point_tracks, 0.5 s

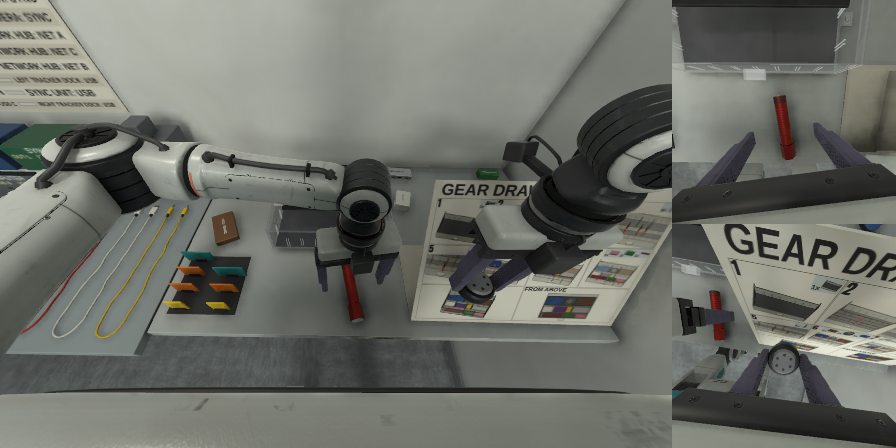R 234 96 373, 0 61 79, 100 0 0, 56. L 35 120 476, 0 62 78, 99 -11 9, 107. Base. Head 0 52. Camera 509, 0 -62 -79
0: (523.7, 241.2, 0.278)
1: (452.9, 280.9, 0.373)
2: (498.6, 281.0, 0.373)
10: (355.6, 250.0, 0.382)
11: (380.3, 275.8, 0.482)
12: (321.6, 283.5, 0.471)
base: (0.000, 0.000, 0.000)
head: (0.001, 0.907)

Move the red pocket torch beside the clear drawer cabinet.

0: (523.9, 241.3, 0.278)
1: (455.0, 281.0, 0.372)
2: (496.6, 281.1, 0.372)
10: (353.8, 262.0, 0.415)
11: (374.5, 284.1, 0.514)
12: (325.6, 290.7, 0.504)
head: (0.003, 0.906)
